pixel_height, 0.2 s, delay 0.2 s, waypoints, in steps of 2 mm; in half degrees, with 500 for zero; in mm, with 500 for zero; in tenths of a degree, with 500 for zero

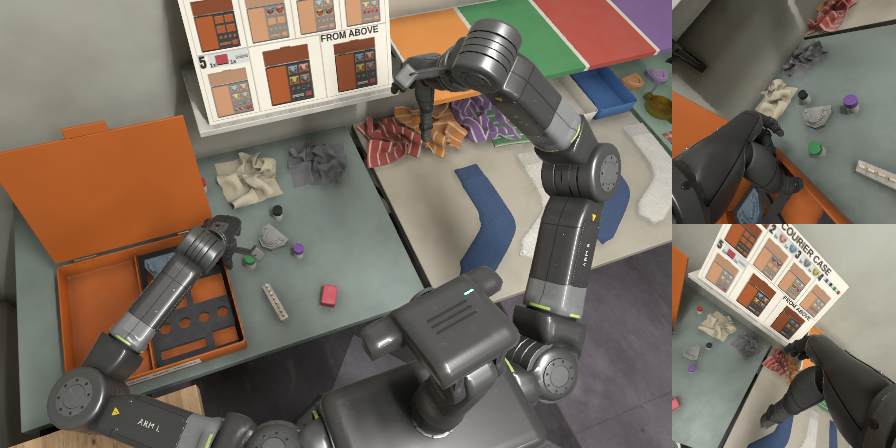R 172 596 589, 0 100 0, -34 0 94, 96, tips 15 -12 123, 21 106 124, 4 106 125, -13 107 122, -28 104 102. L -171 993 518, 0 100 2, -11 2 -99, 49, tips 15 -3 125, 15 -90 125, 6 -44 74, -10 -40 66, -21 -39 59. Base. Camera 1901, 6 86 51, 100 -7 0

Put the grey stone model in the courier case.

R411110653500500500500 L250233455500532500499t500500500i500500500m500500500r500500500l501500500 B500500500
